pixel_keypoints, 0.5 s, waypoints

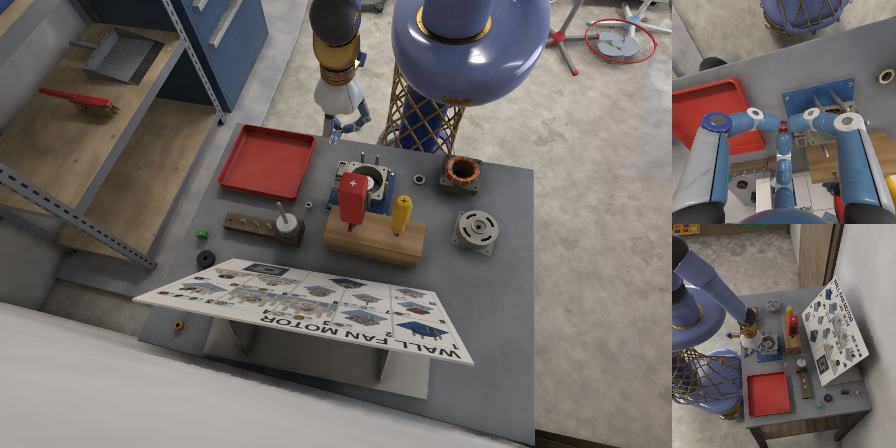R 10 -194 731, 4 43 90, 54 75 -38, 10, tips 0 -13 132, 11 6 132, -12 6 132. Base. Camera 688, -5 -43 -90

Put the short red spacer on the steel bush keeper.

R513323496509384491517388501t500502499i497498498m503498498 B500500500
